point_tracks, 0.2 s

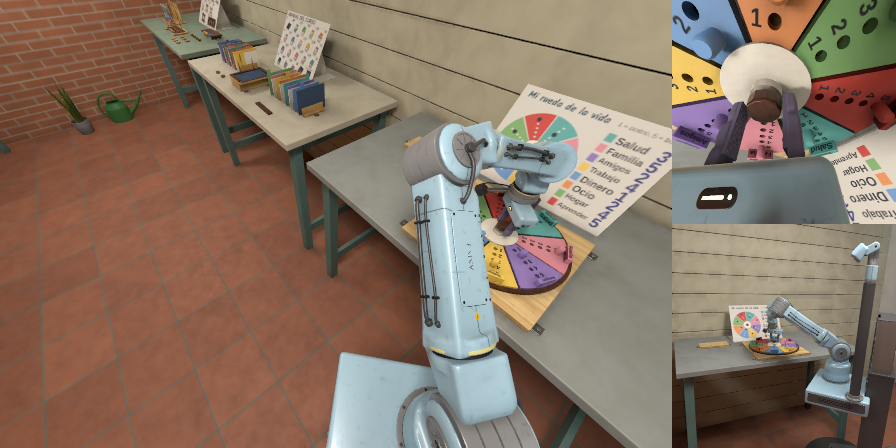R 464 -13 715, 0 65 76, 11 -76 64, 40. Base. Camera 1451, 0 -65 -76
0: (526.3, 185.8, 0.624)
1: (505.1, 226.7, 0.696)
2: (498.6, 210.7, 0.735)
base: (0.000, 0.000, 0.000)

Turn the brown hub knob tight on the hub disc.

0: (523.0, 186.0, 0.623)
1: (507.1, 226.6, 0.696)
2: (491.0, 211.5, 0.732)
